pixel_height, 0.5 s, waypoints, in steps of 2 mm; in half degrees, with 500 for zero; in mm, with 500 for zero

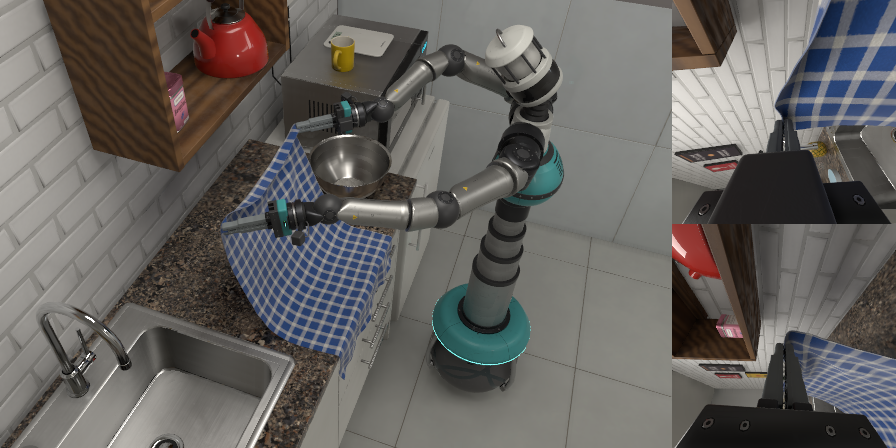R -93 973 1368, -96 7 -27, 7 100 0, 2. L -239 977 989, -98 11 -15, 11 99 2, 2. Camera 2241, 0 70 72, 100 0 0

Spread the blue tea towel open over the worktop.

R319104677500504506498 L245206676499504508498
